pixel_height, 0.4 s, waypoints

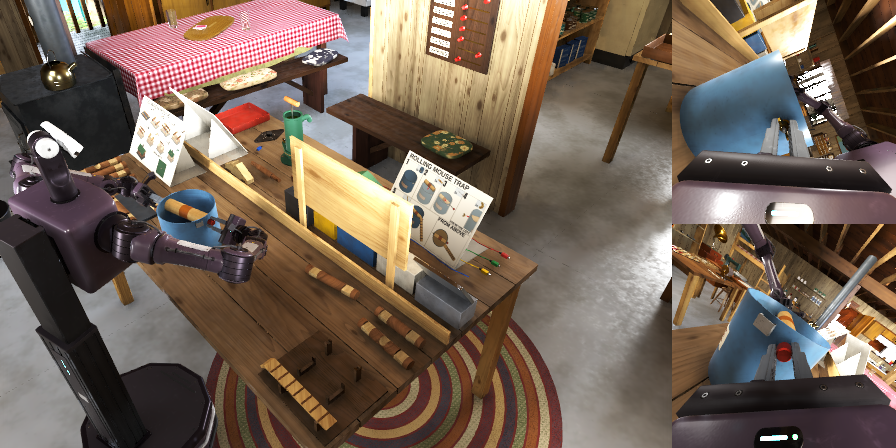R -472 1187 1486, -86 0 52, 40 -64 66, 21. L -681 1188 1615, 85 0 -52, -23 -89 -38, 13. Base. Camera 1339, -1 63 78, 100 1 0

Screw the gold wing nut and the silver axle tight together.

R211222151499500500512 L164201152503500498532 B500500500
